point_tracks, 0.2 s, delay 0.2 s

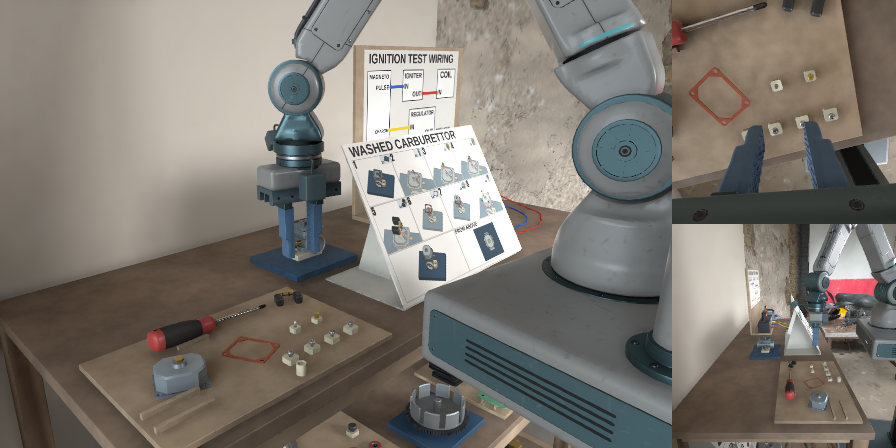R -51 32 772, 0 96 29, 83 -17 53, 31. Base. Camera 407, 0 -96 -30
0: (298.2, 163.3, 0.737)
1: (284.8, 248.4, 0.758)
2: (315.0, 241.8, 0.785)
base: (0.000, 0.000, 0.000)

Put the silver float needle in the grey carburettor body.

0: (293.9, 223.5, 0.763)
1: (284.4, 302.7, 0.789)
2: (306.5, 296.8, 0.808)
